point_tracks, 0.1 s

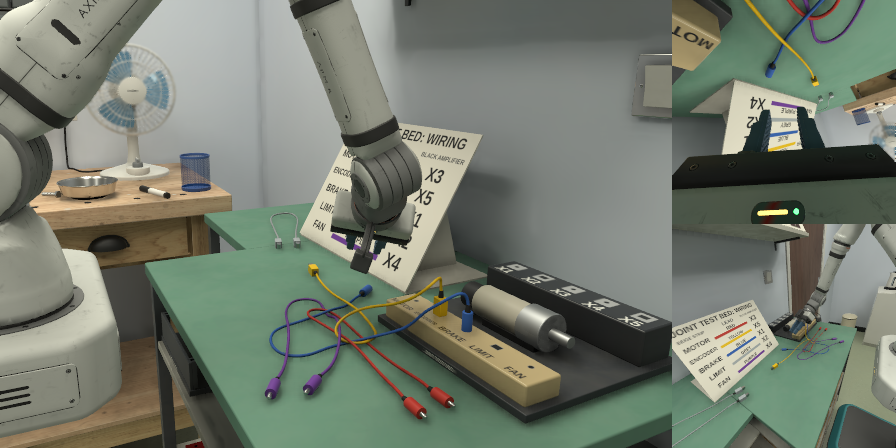R 45 30 912, -7 40 91, -98 -19 1, 31. Base. Camera 372, 1 -97 -26
0: (373.8, 209.9, 0.802)
1: (379.8, 245.6, 0.912)
2: (347.6, 239.5, 0.912)
base: (0.000, 0.000, 0.000)

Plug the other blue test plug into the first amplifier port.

0: (352.5, 226.4, 0.808)
1: (373.5, 255.3, 0.916)
2: (342.0, 248.7, 0.925)
